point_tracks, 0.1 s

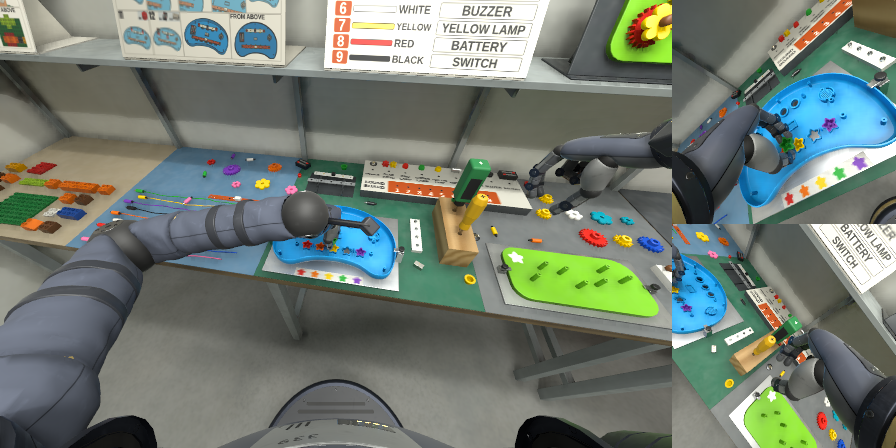R 360 -43 394, 0 66 75, -24 -73 64, 26, tips 15 26 125, 24 67 125, 6 67 126, -10 40 66, -21 39 59. L -12 40 572, 0 66 75, -20 73 -65, 16, tips 15 -32 125, 24 -63 125, 7 -62 125, -9 -41 61, -21 -40 55. Base. Head 0 49. Camera 534, 0 -66 -75
0: (609.4, 130.0, 0.303)
1: (558.1, 206.9, 0.379)
2: (535.8, 189.1, 0.408)
3: (0.015, 0.026, 0.125)
4: (0.024, 0.067, 0.125)
5: (0.006, 0.067, 0.126)
6: (-0.010, 0.040, 0.066)
7: (-0.021, 0.039, 0.059)
10: (329.1, 204.1, 0.482)
11: (328.4, 245.0, 0.560)
12: (331.5, 233.7, 0.583)
13: (0.015, -0.032, 0.125)
14: (0.024, -0.063, 0.125)
15: (0.007, -0.062, 0.125)
16: (-0.009, -0.041, 0.061)
17: (-0.021, -0.040, 0.055)
base: (0.000, 0.000, 0.000)
head: (0.000, 0.851)

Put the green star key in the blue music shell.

0: (609.6, 129.7, 0.303)
1: (558.2, 206.8, 0.379)
2: (535.7, 188.9, 0.408)
3: (0.015, 0.026, 0.124)
10: (343.9, 207.2, 0.492)
11: (341.8, 244.3, 0.575)
12: (343.1, 237.6, 0.589)
13: (0.016, -0.037, 0.123)
14: (0.024, -0.060, 0.124)
15: (0.006, -0.060, 0.124)
16: (-0.010, -0.040, 0.061)
17: (-0.021, -0.040, 0.056)
head: (0.002, 0.848)
